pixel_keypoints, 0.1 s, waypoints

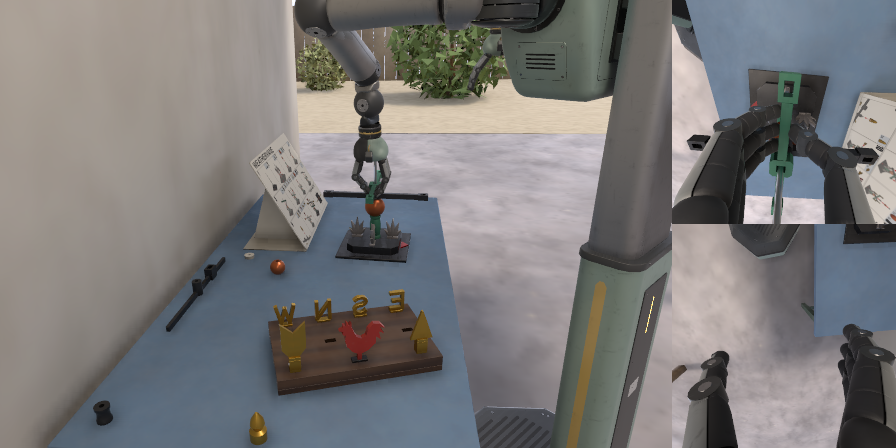R 492 -431 1560, 3 93 36, -99 -3 15, 126, tips 0 -75 145, 23 74 147, 0 74 147, -23 74 147. L 99 -94 1374, 7 91 40, -98 -1 20, 6, tips 0 13 144, 23 -11 147, 0 -11 146, -23 -11 146. Base. Camera 609, -2 -93 -36

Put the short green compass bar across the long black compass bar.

R661229500 L533384500533448500539448501t500478489i500513494m500512495r500515493 B500500500
